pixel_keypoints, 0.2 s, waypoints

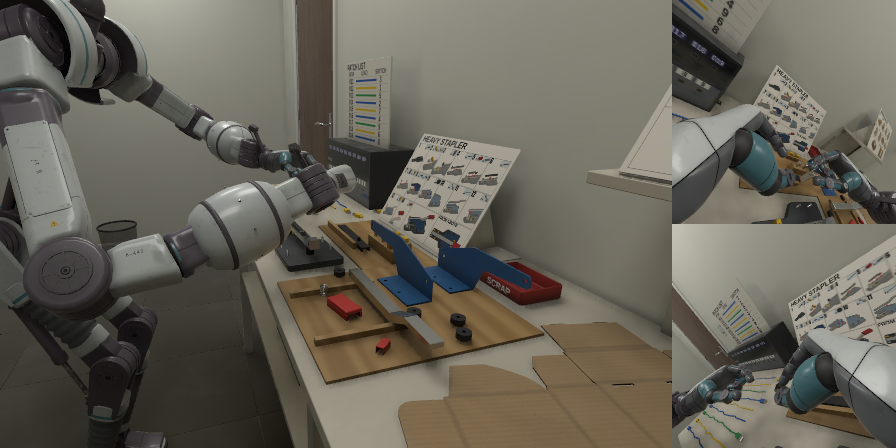R -35 -98 1103, -39 12 92, 87 -29 40, 1, tips 21 42 154, 24 72 156, 8 55 86. L -89 -144 1217, 34 52 -78, -94 11 -34, 11, tips 21 -36 153, 23 -80 155, 9 -54 93. Camera 385, 0 -96 -30

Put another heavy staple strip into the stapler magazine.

R500433507481438510485437506t501505499i501495499m500500500 L460404487467430487475429485t500500500i500500500m500500500
